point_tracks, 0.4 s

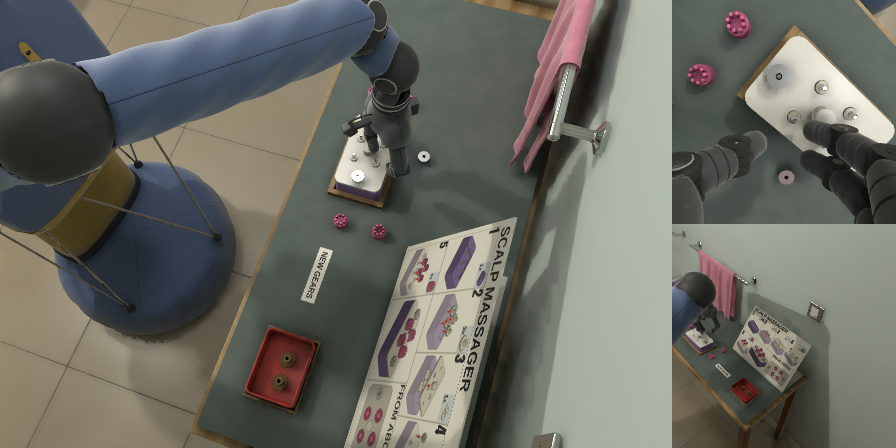R 94 -130 1132, 4 38 93, -33 -87 37, 31, tips 0 -27 177, 15 26 178, -15 26 178. Camera 1114, -5 -37 -93
0: (388.3, 118.8, 1.021)
1: (390.6, 164.6, 1.122)
2: (380.8, 142.0, 1.141)
3: (0.000, -0.027, 0.177)
4: (0.015, 0.026, 0.178)
5: (-0.015, 0.026, 0.178)

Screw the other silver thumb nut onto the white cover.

0: (401.7, 112.3, 1.024)
1: (411.0, 152.0, 1.130)
2: (385.8, 142.7, 1.140)
4: (0.015, 0.027, 0.178)
